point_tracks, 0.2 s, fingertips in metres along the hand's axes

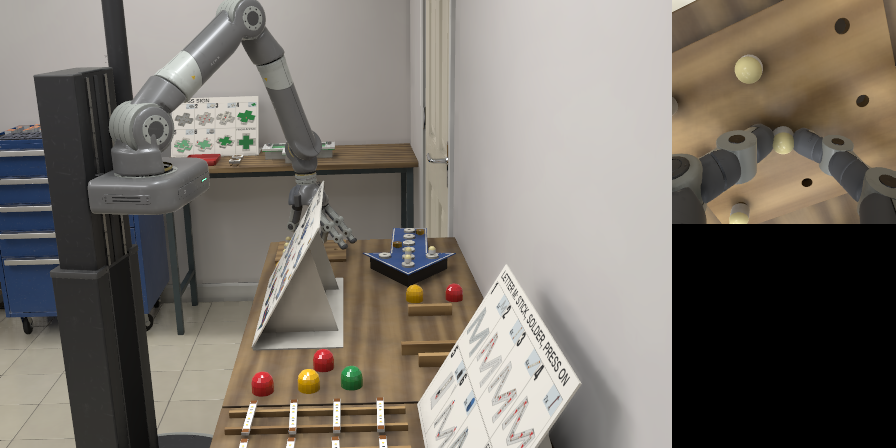R -71 51 2230, 7 96 26, 89 5 -44, 12, tips 0 -19 175, 30 117 163, 0 16 177, -30 118 163. Base. Camera 700, -3 -96 -28
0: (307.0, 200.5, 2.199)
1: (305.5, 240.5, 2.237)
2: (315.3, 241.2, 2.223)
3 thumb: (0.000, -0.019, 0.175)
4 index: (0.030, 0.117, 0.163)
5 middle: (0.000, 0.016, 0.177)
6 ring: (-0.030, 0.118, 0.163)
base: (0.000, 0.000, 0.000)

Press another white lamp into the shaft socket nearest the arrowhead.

0: (306.9, 198.5, 2.197)
1: (307.3, 238.7, 2.233)
2: (313.4, 239.1, 2.224)
3 thumb: (0.000, -0.007, 0.170)
4 index: (0.030, 0.109, 0.169)
5 middle: (0.000, -0.002, 0.169)
6 ring: (-0.030, 0.110, 0.169)
